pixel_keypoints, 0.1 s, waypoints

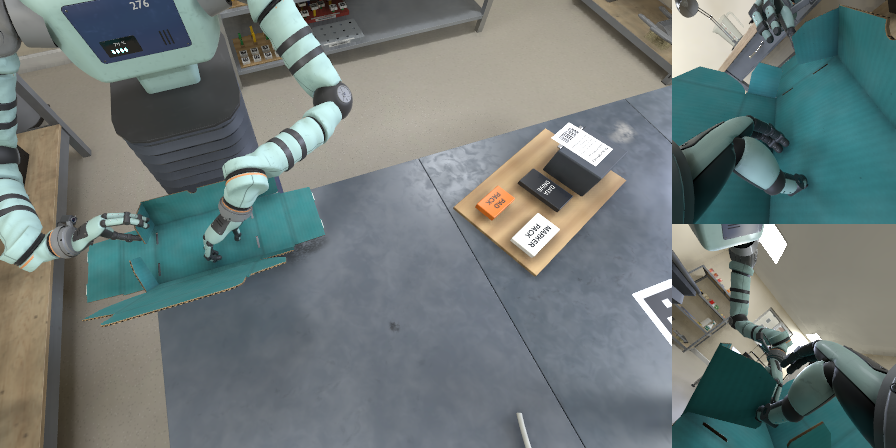R -416 14 733, 80 13 59, 57 -50 -66, 59, tips 14 4 105, 18 75 105, 3 76 105. L -246 48 783, 1 47 88, 72 -62 32, 44, tips 13 -13 105, 18 -69 106, 3 -70 105. Base. Camera 1483, -2 -47 -88

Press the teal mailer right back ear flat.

R206508452283528450283498430t499499500i500500500m500500500 L375496516405518515380548514t500504500i500500500m500504501 B500500500
